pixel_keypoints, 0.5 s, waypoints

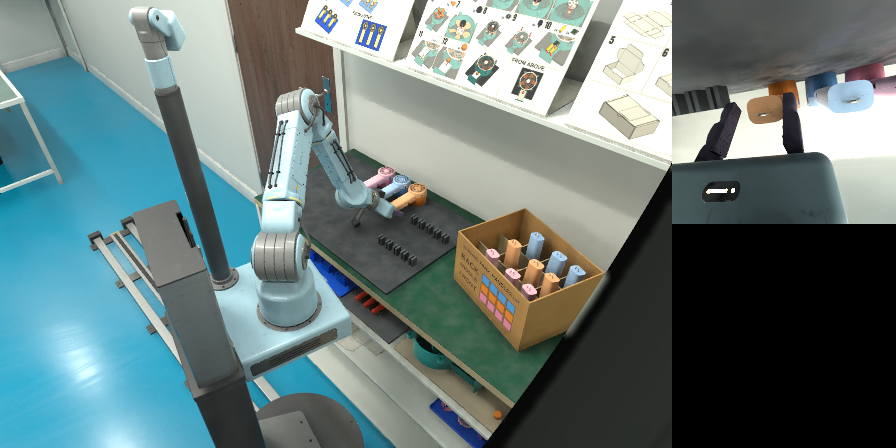R 170 -59 1708, 64 16 75, -63 -45 64, 52. Base. Camera 1085, -7 -78 -63

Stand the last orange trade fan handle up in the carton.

R529461500553475508547469492 B500500500
